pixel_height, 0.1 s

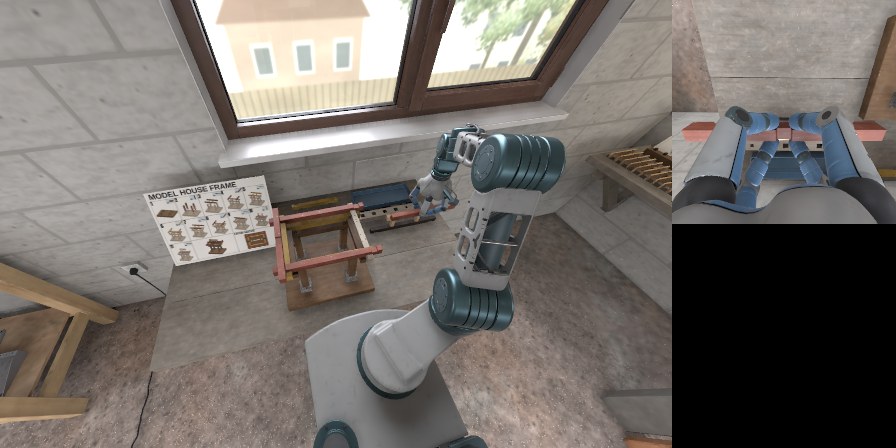R 329 621 560, 0 100 0, -86 0 51, 26, tips 0 -22 157, 22 0 157, 0 23 157, -23 0 157. Base. Head -14 52. Camera 821, 0 78 62, 100 0 0

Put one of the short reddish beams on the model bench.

R421213174501501500485t500508497i490500495m498488495r511500495 B500500500 E500500
